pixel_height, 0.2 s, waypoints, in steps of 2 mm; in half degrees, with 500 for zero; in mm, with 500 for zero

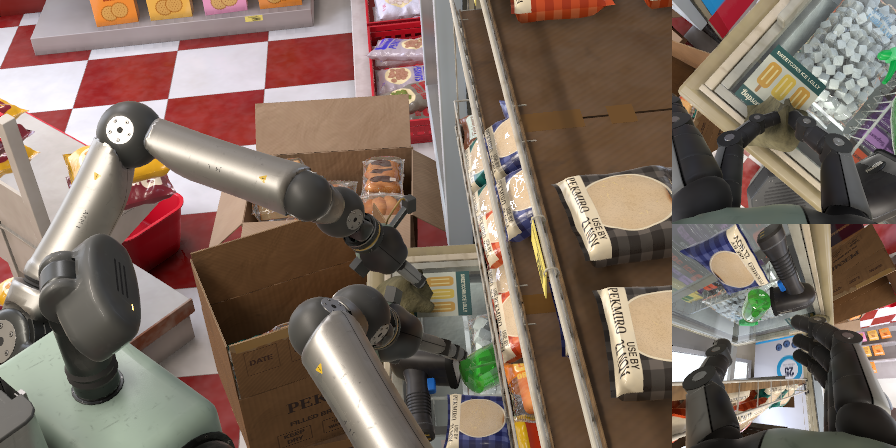R -20 1101 1127, 23 79 57, -93 0 37, 72, tips 0 -72 145, 23 17 147, 0 18 147, -23 17 147. L -7 1215 1399, 43 85 29, 57 -1 -82, 4, tips 0 12 146, 23 -105 127, 0 -10 144, -23 -103 129. Camera 2109, -7 61 79, 99 11 0

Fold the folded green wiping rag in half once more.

R408343504500500500501t500500500i500500500m500500500r500500500 L412272452502505497496t500497499i500499499m500507497r500500500
